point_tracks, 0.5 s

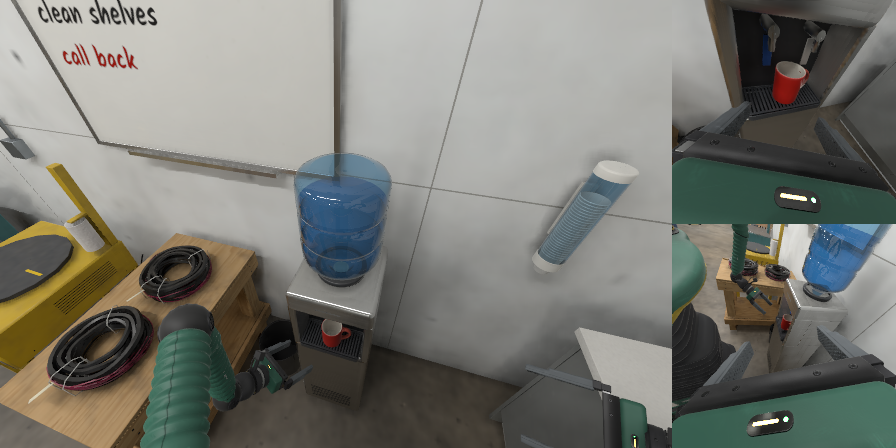R 373 342 504, -71 2 71, 33 -87 36, 110. L -133 458 916, 61 0 79, 71 46 -54, 110. Base. Head 9 40. Camera 1724, 0 -76 -65
0: (623.9, 437.3, 0.419)
1: (528.4, 442.7, 0.480)
2: (532.8, 366.3, 0.527)
10: (268.5, 370.6, 0.821)
11: (308.7, 369.5, 0.881)
12: (285.2, 342.2, 0.951)
base: (0.000, 0.000, 0.000)
head: (0.149, 0.701)

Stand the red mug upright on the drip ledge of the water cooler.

done
